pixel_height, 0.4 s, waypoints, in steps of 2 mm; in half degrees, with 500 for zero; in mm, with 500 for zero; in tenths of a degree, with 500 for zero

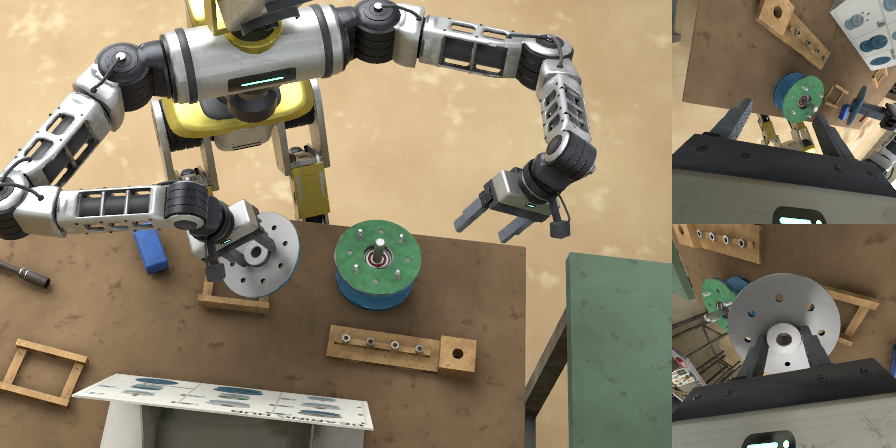R -48 1530 907, 48 87 14, -83 50 -25, 46. L 324 1469 926, -49 87 -10, -86 -50 -12, 85. Base. Camera 2466, 5 84 53, 100 -6 0

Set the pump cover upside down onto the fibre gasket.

R272234497515500447490 L425217512490495554500 B500500500
